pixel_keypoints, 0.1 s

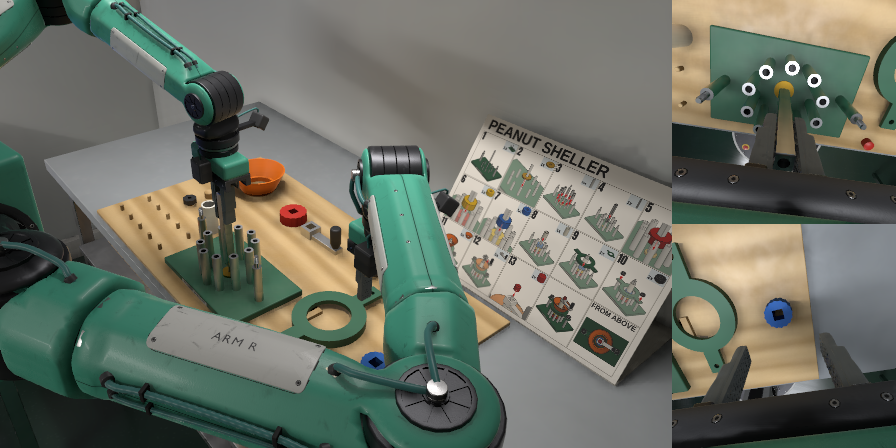R 66 114 880, -1 84 54, 62 43 -65, 70. L -190 -18 1076, -1 84 54, 62 43 -65, 16. Camera 723, 1 -84 -54

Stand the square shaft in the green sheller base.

R551514500 L383393503393492504385481501
